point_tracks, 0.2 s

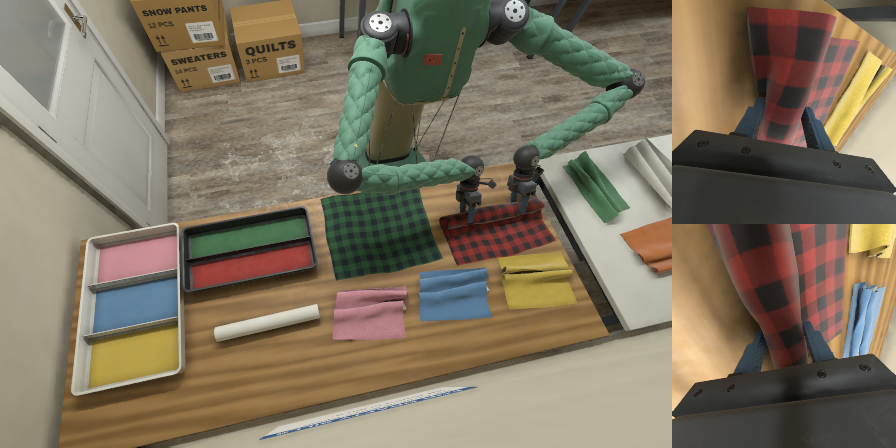R 520 -31 1388, 11 85 51, 17 49 -85, 52. L 735 -72 1408, 11 85 52, 17 50 -85, 52. Base. Camera 1272, 1 -43 -90
0: (468.1, 188.0, 1.327)
1: (461.1, 211.0, 1.419)
2: (469.9, 219.5, 1.358)
10: (521.6, 178.2, 1.346)
11: (522.2, 209.4, 1.378)
12: (511.4, 201.3, 1.438)
base: (0.000, 0.000, 0.000)

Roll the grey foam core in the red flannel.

0: (469.3, 189.2, 1.319)
1: (461.6, 211.1, 1.415)
2: (469.8, 220.1, 1.359)
10: (523.1, 179.3, 1.338)
11: (522.1, 210.0, 1.379)
12: (511.9, 201.4, 1.435)
